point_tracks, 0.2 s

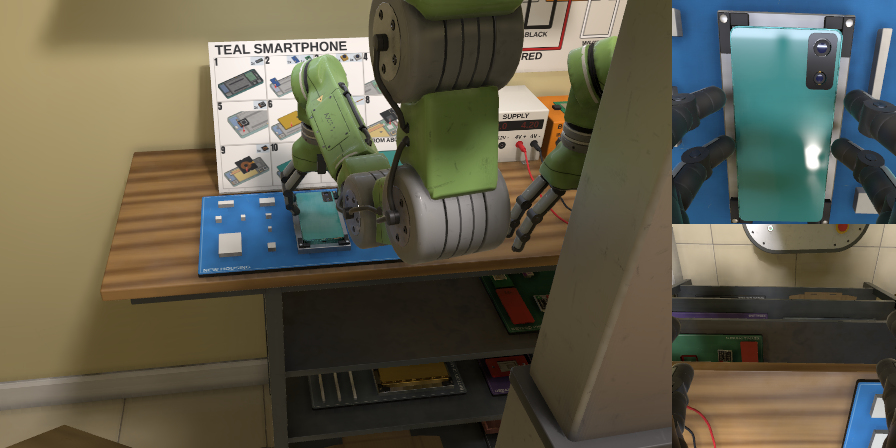R 338 12 969, -1 83 56, -98 9 -16, 126, tips 18 -74 147, 18 74 147, -18 74 147, -18 -74 147. L -35 -43 1199, -3 73 69, 99 -8 13, 74, tips 18 46 147, 18 -45 147, -18 -42 147, -18 42 147. Camera 691, 2 -83 -56
0: (576.5, 161.4, 0.901)
1: (602.8, 226.8, 0.981)
2: (513.2, 235.8, 0.957)
3: (0.018, -0.074, 0.147)
4: (0.018, 0.074, 0.147)
5: (-0.018, 0.074, 0.147)
6: (-0.018, -0.074, 0.147)
10: (317.5, 148.3, 1.117)
11: (341.4, 198.2, 1.205)
12: (291.3, 201.8, 1.193)
13: (0.018, 0.046, 0.147)
14: (0.018, -0.045, 0.147)
15: (-0.018, -0.042, 0.147)
16: (-0.018, 0.042, 0.147)

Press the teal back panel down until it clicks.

0: (576.5, 161.5, 0.901)
1: (602.8, 226.8, 0.980)
2: (513.2, 235.8, 0.957)
10: (317.5, 148.3, 1.117)
11: (341.5, 198.2, 1.206)
12: (291.2, 201.8, 1.193)
15: (-0.018, -0.045, 0.147)
16: (-0.018, 0.045, 0.147)
